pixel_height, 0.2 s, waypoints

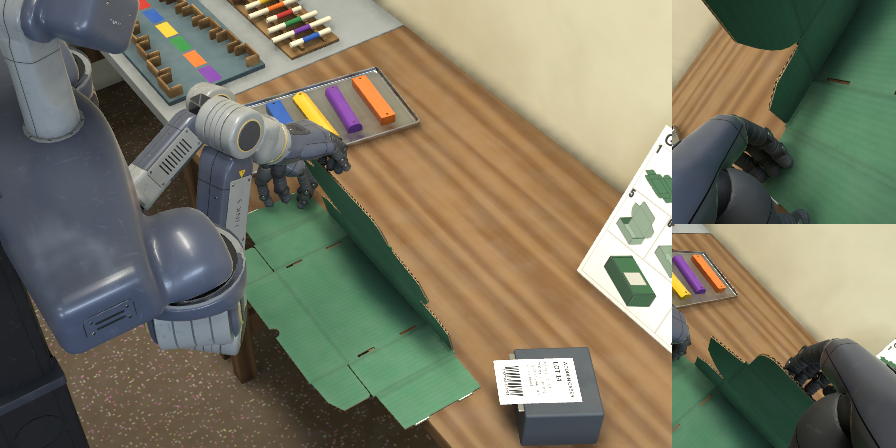R -77 1012 1117, 9 99 9, 68 -13 72, 70, tips 15 4 124, 21 90 126, 4 90 125, -12 89 122, -28 92 108. L -130 1240 1310, -3 100 0, -100 -3 -3, 40, tips 15 -19 125, 21 -74 126, 4 -74 125, -12 -75 122, -28 -77 109. Base. Camera 1259, -2 70 71, 100 3 0

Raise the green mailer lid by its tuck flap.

R299182243499500500499t500500500i499498499m500500500r500500500l500500500 L285203011499499503503t500500500i500493501m501500500r500500500l500499500 B500500500
